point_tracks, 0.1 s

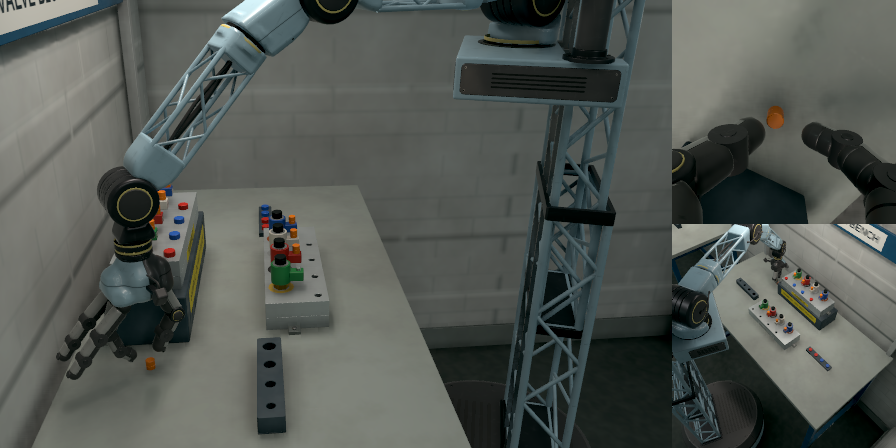R -336 212 1107, -2 92 38, -80 21 -56, 28, tips 0 -27 176, 30 124 157, 0 24 178, -30 124 157. Base. Camera 684, 1 -92 -39
0: (136.6, 283.5, 1.061)
1: (156.3, 340.0, 1.121)
2: (129.6, 348.7, 1.094)
3: (0.000, -0.027, 0.176)
4: (0.030, 0.124, 0.157)
5: (0.000, 0.024, 0.178)
6: (-0.030, 0.124, 0.157)
base: (0.000, 0.000, 0.000)

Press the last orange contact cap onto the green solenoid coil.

0: (136.6, 283.7, 1.062)
1: (156.2, 340.2, 1.121)
2: (129.5, 348.9, 1.094)
6: (-0.030, 0.125, 0.157)
